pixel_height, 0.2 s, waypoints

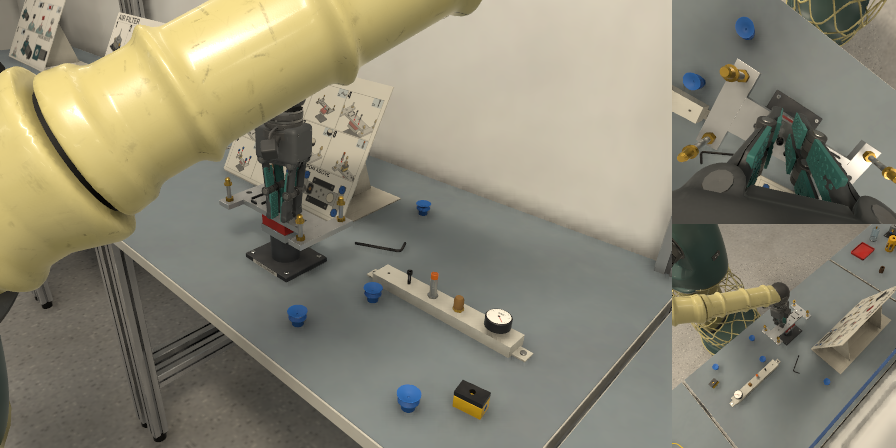R -92 449 873, -4 100 -6, -87 0 50, 16. Camera 576, 0 48 87, 100 1 0

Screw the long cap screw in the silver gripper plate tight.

R288206127500450500500
